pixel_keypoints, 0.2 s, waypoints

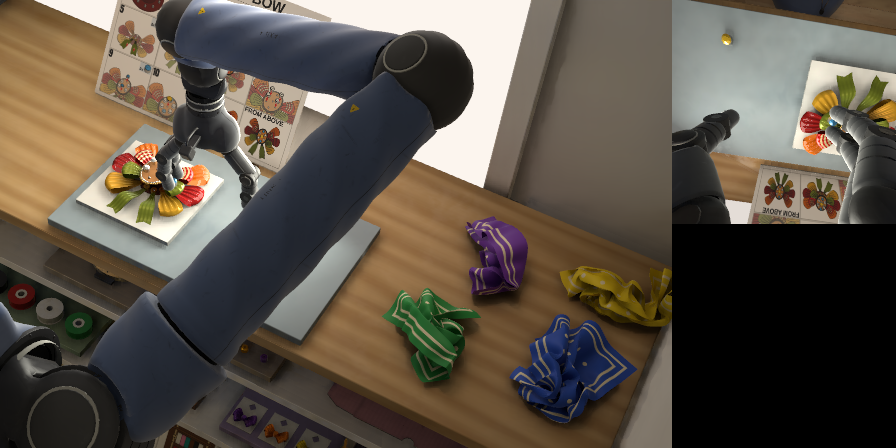R -212 -62 1830, -5 69 72, -92 -31 24, 119, tips 0 -72 177, 15 70 178, -15 70 178. Camera 1416, 8 -68 -73

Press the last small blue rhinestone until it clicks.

R359354504401452504325414504t500500500i500501500m500500500
